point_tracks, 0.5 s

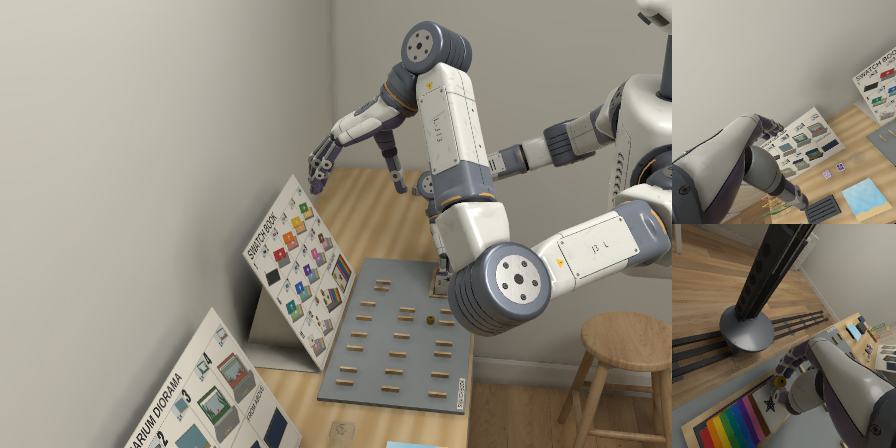R 281 128 1988, 1 91 42, 36 39 -85, 21, tips 15 29 124, 24 65 125, 6 65 125, -10 40 66, -21 39 60. L 35 -58 1223, 2 91 42, 98 7 -18, 96, tips 15 12 123, 21 -106 124, 4 -106 125, -13 -107 122, -28 -104 102. Base. Camera 1015, -2 -91 -42
0: (458.1, 231.4, 1.938)
1: (451.3, 274.1, 2.006)
2: (459.7, 281.9, 1.971)
3: (0.015, 0.029, 0.124)
4: (0.024, 0.065, 0.125)
5: (0.006, 0.065, 0.125)
6: (-0.010, 0.040, 0.066)
7: (-0.021, 0.039, 0.060)
10: (358.6, 101.6, 1.172)
11: (399.3, 184.7, 1.213)
12: (319.5, 180.1, 1.233)
13: (0.015, 0.012, 0.123)
14: (0.021, -0.106, 0.124)
15: (0.004, -0.106, 0.125)
16: (-0.013, -0.107, 0.122)
17: (-0.028, -0.104, 0.102)
base: (0.000, 0.000, 0.000)

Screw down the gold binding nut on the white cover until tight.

0: (457.6, 231.2, 1.938)
1: (450.5, 275.4, 1.999)
2: (459.8, 279.7, 1.980)
3: (0.015, 0.033, 0.124)
4: (0.024, 0.057, 0.125)
5: (0.006, 0.058, 0.125)
6: (-0.010, 0.040, 0.065)
10: (358.7, 101.6, 1.172)
11: (399.4, 184.7, 1.212)
12: (319.6, 180.1, 1.233)
